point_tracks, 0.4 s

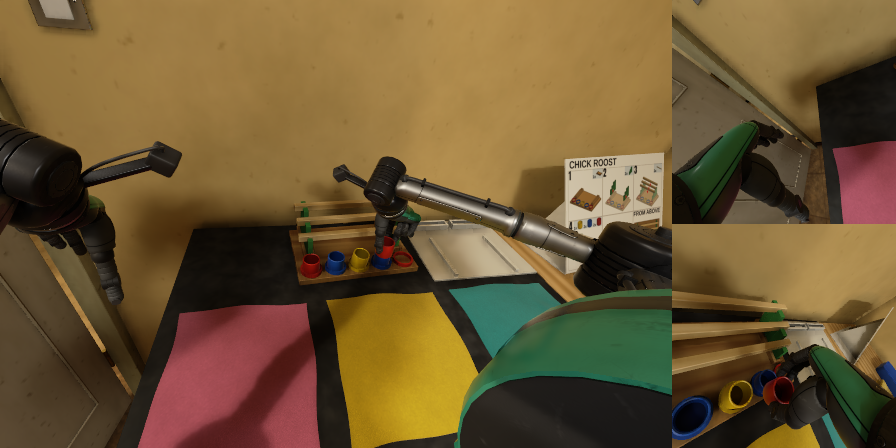R 113 43 671, -9 82 56, 60 -40 69, 33, tips 15 21 125, 24 69 125, 6 69 126, -10 43 56, -22 42 51. L -305 57 396, -8 82 56, 61 49 -62, 96, tips 15 12 123, 21 -106 124, 4 -106 125, -13 -107 122, -28 -104 102. Base. Head -38 28. Camera 1302, 8 -82 -56
0: (395.7, 195.6, 0.604)
1: (379.0, 247.1, 0.653)
2: (390.3, 236.6, 0.690)
3: (0.015, 0.021, 0.125)
4: (0.024, 0.069, 0.125)
5: (0.006, 0.069, 0.126)
6: (-0.010, 0.043, 0.056)
7: (-0.022, 0.042, 0.051)
10: (70.3, 185.7, 0.328)
11: (113.9, 293.2, 0.359)
12: (102.9, 242.7, 0.432)
13: (0.015, 0.012, 0.123)
14: (0.021, -0.106, 0.124)
15: (0.004, -0.106, 0.125)
16: (-0.013, -0.107, 0.122)
17: (-0.028, -0.104, 0.102)
base: (0.000, 0.000, 0.000)
head: (-0.662, 0.490)

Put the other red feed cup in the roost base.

0: (417.4, 199.8, 0.647)
1: (401.2, 246.0, 0.702)
2: (409.6, 239.5, 0.727)
3: (0.016, 0.032, 0.123)
4: (0.023, 0.064, 0.124)
5: (0.006, 0.064, 0.124)
6: (-0.011, 0.042, 0.057)
7: (-0.021, 0.041, 0.052)
10: (70.4, 185.7, 0.328)
11: (114.0, 293.1, 0.359)
12: (102.9, 242.7, 0.432)
